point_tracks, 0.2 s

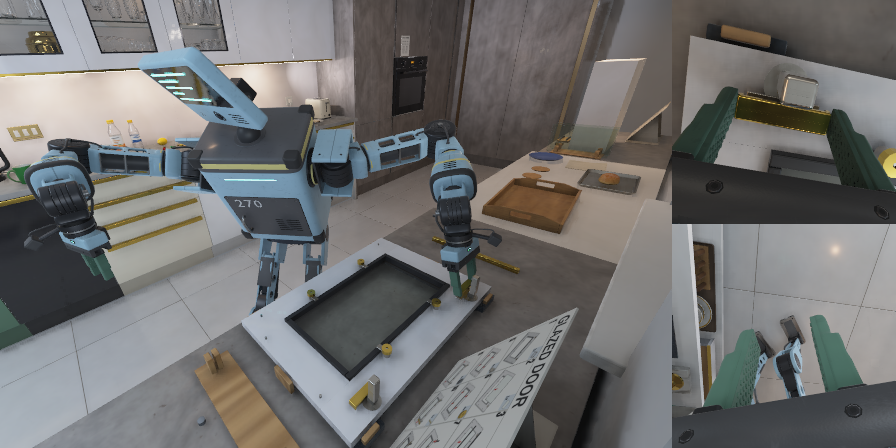R -607 125 779, 5 88 47, -90 -16 41, 40. L 346 162 805, 24 94 26, -74 35 -57, 69. Base. Camera 610, -5 -88 -47
0: (80.3, 231.1, 0.723)
1: (108.0, 274.0, 0.767)
2: (94.5, 268.6, 0.792)
10: (458.4, 242.2, 0.773)
11: (455.6, 291.3, 0.779)
12: (472.0, 275.8, 0.830)
base: (0.000, 0.000, 0.000)

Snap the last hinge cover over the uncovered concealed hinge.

10: (458.1, 244.1, 0.776)
11: (456.1, 292.3, 0.784)
12: (471.0, 278.2, 0.831)
